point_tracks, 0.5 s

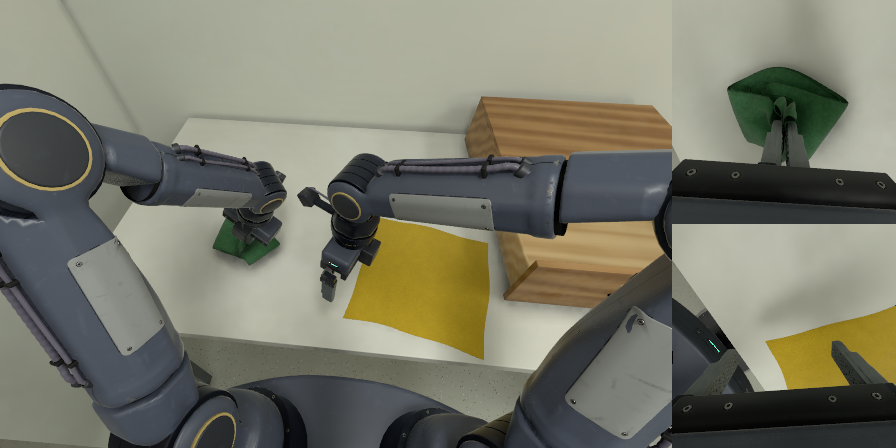R 17 84 584, -7 58 81, 50 -68 53, 110. L -202 29 722, -34 41 85, 81 59 4, 4. Base. Camera 637, 0 -61 -79
0: (351.4, 232.0, 0.487)
1: (326.1, 296.4, 0.550)
2: (360.4, 243.0, 0.619)
10: (253.0, 213.1, 0.621)
11: (251.1, 238.9, 0.723)
12: (242.4, 232.7, 0.722)
base: (0.000, 0.000, 0.000)

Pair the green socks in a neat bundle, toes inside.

0: (351.2, 231.7, 0.487)
1: (326.2, 296.5, 0.550)
2: (360.4, 243.2, 0.619)
10: (261.7, 222.3, 0.628)
11: (262.3, 249.6, 0.731)
12: (243.3, 234.7, 0.728)
